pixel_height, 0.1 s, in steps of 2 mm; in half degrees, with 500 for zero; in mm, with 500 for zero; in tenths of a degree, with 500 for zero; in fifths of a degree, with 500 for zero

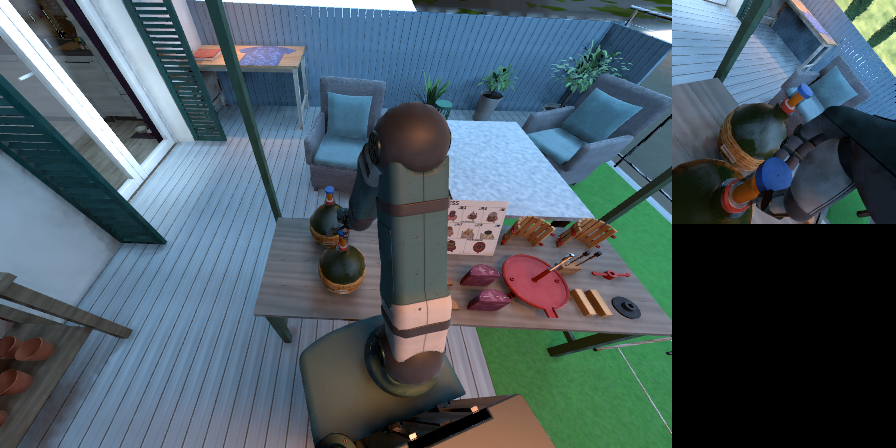R 28 707 527, 0 100 0, -19 0 98, 34, tips 15 21 125, 21 71 125, 4 69 125. Base. Head -17 52. Camera 1804, 0 78 62, 100 0 0

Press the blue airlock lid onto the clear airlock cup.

R343230545501500500485t500508499i500494499m499498499 B500500500 E500500
